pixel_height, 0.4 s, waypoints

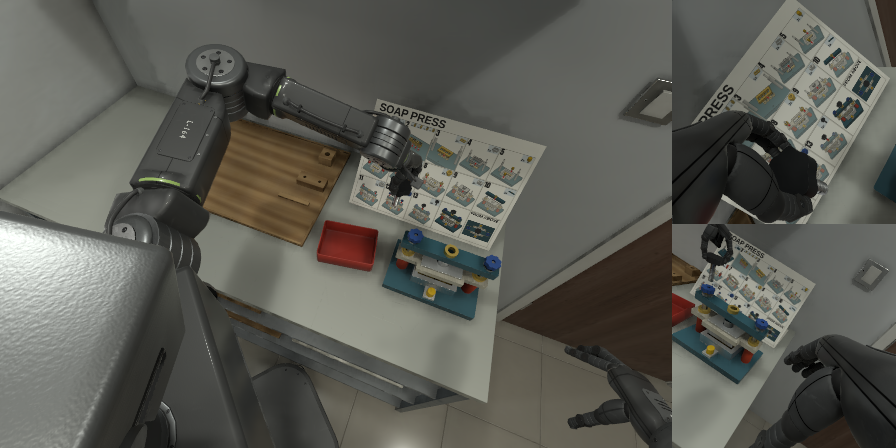R 375 503 52, -21 96 19, 31 -12 94, 81, tips 13 -10 103, 18 89 104, 3 90 105, -11 90 102, -24 88 86. L 172 535 465, -1 100 0, -69 0 -72, 45, tips 13 -10 104, 20 -67 105, 5 -68 105, -8 -35 47, -18 -35 43. Base. Camera 753, 3 83 55, 100 -4 0

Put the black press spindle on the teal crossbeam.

R574385251500500500500t500500500 L446211246500504500486t503469493i498517497m500515496r500500500l501501500 B500500500
